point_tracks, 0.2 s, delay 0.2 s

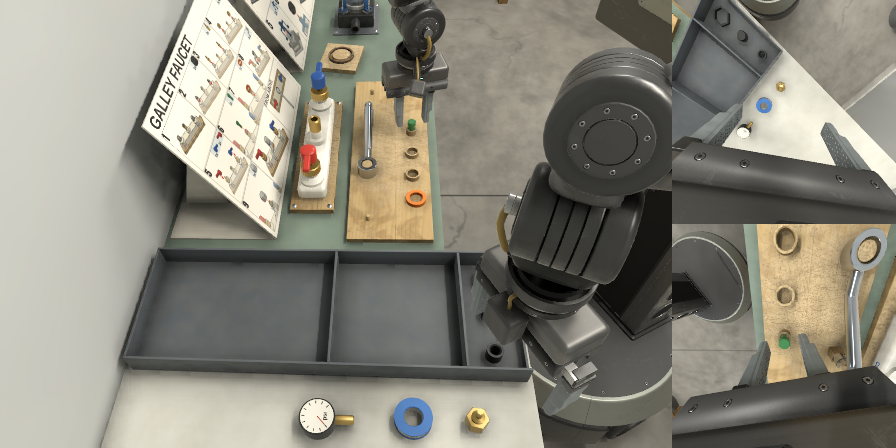R 147 -206 1052, 7 62 79, -98 18 -6, 40. L 182 127 551, 7 62 78, 42 69 -58, 110. Camera 761, -7 -62 -78
0: (414.2, 63.4, 0.958)
1: (426.5, 113.4, 1.054)
2: (396.0, 118.7, 1.050)
10: (543.2, 286.3, 0.457)
11: (558.5, 406.3, 0.513)
12: (478.5, 299.1, 0.589)

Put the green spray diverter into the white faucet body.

0: (414.0, 66.6, 0.964)
1: (426.3, 116.1, 1.060)
2: (395.9, 121.4, 1.056)
10: (543.4, 286.2, 0.457)
11: (558.8, 406.2, 0.513)
12: (478.6, 299.1, 0.588)
